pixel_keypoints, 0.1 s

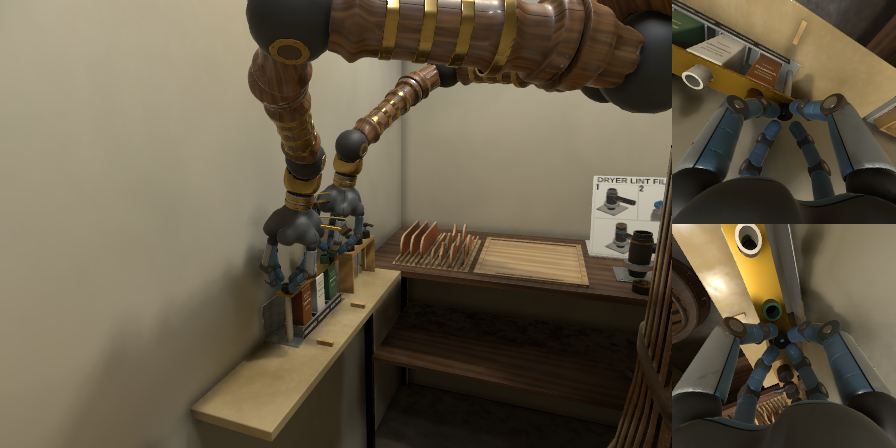R -12 63 1258, -18 92 36, -10 -38 92, 23, tips 0 -25 178, 20 1 176, -1 17 175, -24 0 177. L -112 127 1038, -18 92 35, 71 37 -60, 24, tips 0 24 178, 20 -1 174, -1 -20 176, -25 0 178. Base. Camera 552, -4 -96 -27

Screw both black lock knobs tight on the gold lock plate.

R503472500499540500490527500t500500500i500500500m501500500r502500499 L457510500460588507439577493t500500500i500499500m500500500r500500500 B500500500
